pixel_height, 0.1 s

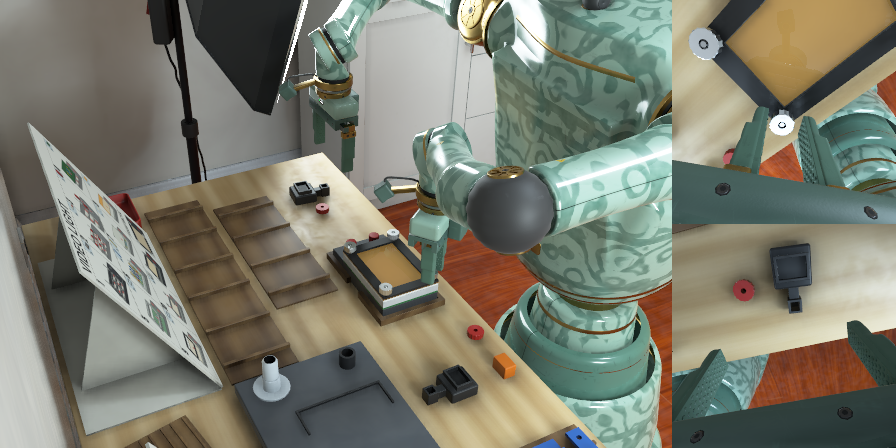R -10 722 1288, -1 100 0, -44 -1 90, 108. L 148 760 974, -1 100 -1, 46 1 89, 28. Base. Camera 825, 0 57 82, 100 1 0

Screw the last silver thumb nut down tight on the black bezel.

R332150103 L431268066501449500482 B500500500
